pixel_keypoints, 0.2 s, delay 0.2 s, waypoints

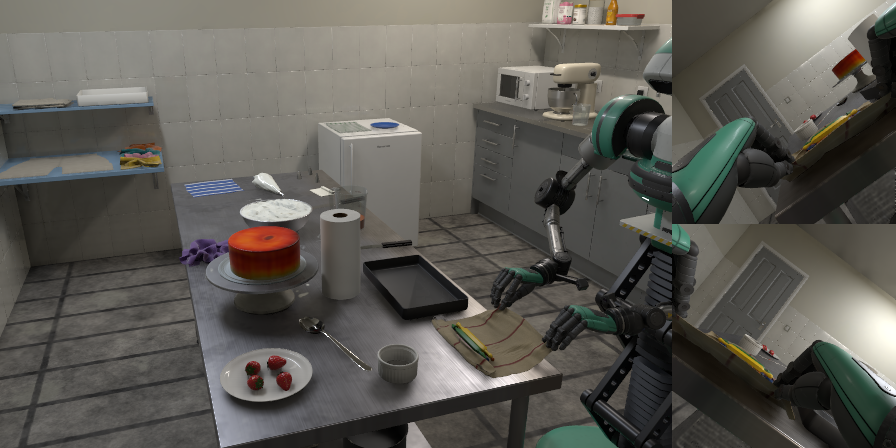R 423 207 1493, -64 76 -11, -60 -58 -55, 0, tips 13 43 125, 21 51 126, 3 50 127, -13 47 122, -28 48 110. L 484 263 1327, -73 67 15, 67 66 33, 0, tips 14 -45 124, 21 -51 126, 3 -50 126, -12 -47 122, -28 -49 109. Base. Camera 1594, -1 -94 -34

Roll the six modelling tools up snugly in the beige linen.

R685547485662609491658604490t503521492i498489496m501492496r500500500l500500500 L746602485710662489703652488t506467482i498521490m502511494l501499501 B500500500
